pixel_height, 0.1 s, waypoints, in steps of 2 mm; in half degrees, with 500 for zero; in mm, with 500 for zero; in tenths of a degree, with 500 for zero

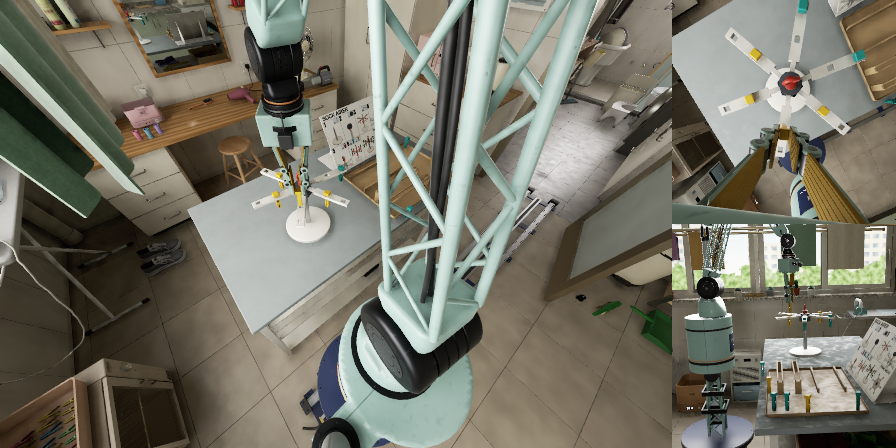R -119 474 517, -1 100 1, 100 1 5, 19. Base. Camera 1643, 0 79 61, 100 0 0

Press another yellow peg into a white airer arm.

R297187580500500500481 B500499500
